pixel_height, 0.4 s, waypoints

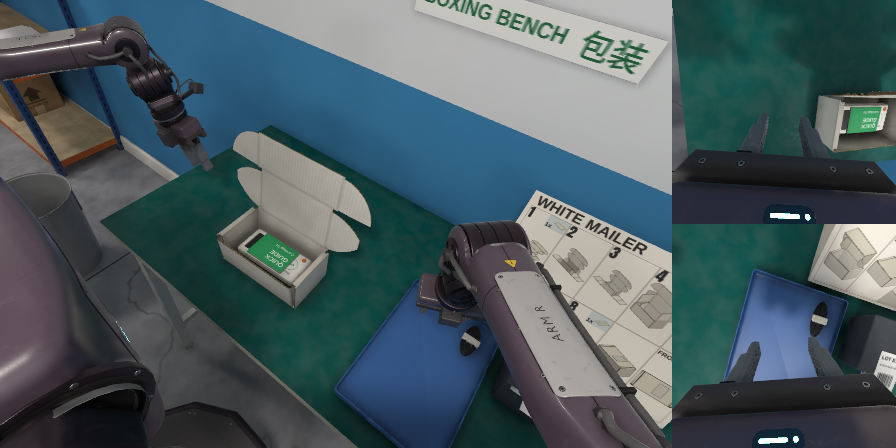R 257 594 338, 19 95 25, 95 -12 -27, 62. L -271 570 691, 30 95 -1, 77 -25 -58, 40. Base. Camera 732, 7 74 67, 100 -9 0

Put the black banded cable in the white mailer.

R483318112520542505500 L200162162 B500500500
